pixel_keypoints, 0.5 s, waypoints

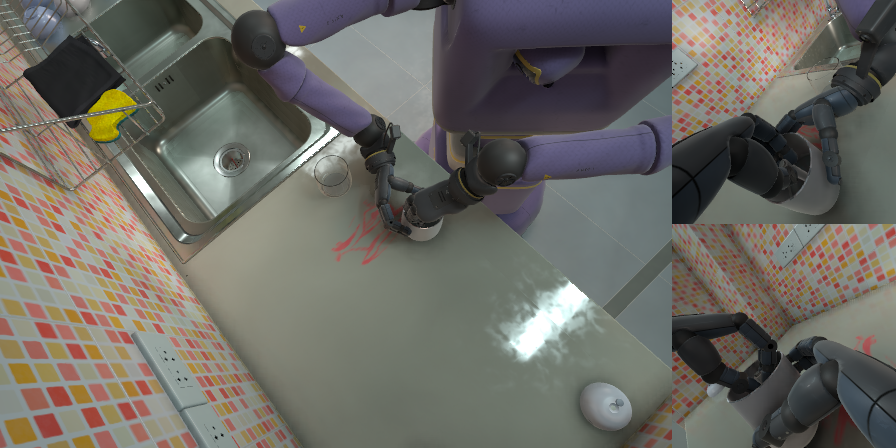R 161 -23 823, 82 57 -4, -56 80 -20, 74, tips 17 -5 106, 26 85 107, 7 85 107. L 172 -24 792, 10 31 95, 95 -31 0, 1, tips 17 -31 105, 26 -47 106, 7 -47 106. Camera 846, -13 -32 -94

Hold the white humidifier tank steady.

R529432502587459501567505506t498515502i500490501m501495500 L594445503590479502583483502t500495498i500503498m500502499
